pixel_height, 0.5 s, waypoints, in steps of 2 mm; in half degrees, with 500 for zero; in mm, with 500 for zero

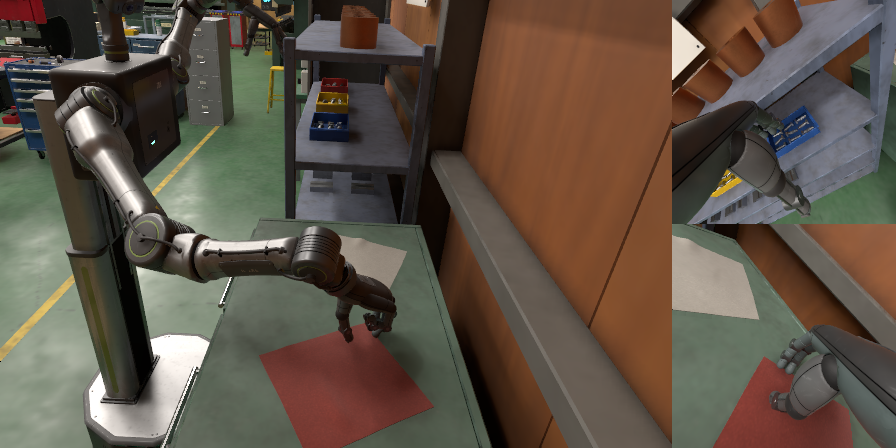R 79 602 680, 0 100 0, 89 0 45, 38, tips 18 27 148, 28 84 149, 7 84 149, -12 48 79, -26 47 71. L -247 210 1698, 0 100 0, -100 0 2, 114, tips 18 13 147, 25 -124 148, 5 -125 149, -15 -125 145, -33 -123 122. Camera 1707, 2 47 88, 100 -5 0

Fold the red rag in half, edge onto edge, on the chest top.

R361333549500501500501t500500500i500500500m500500500r500500500l500500499 L264052749500500500500t500500500
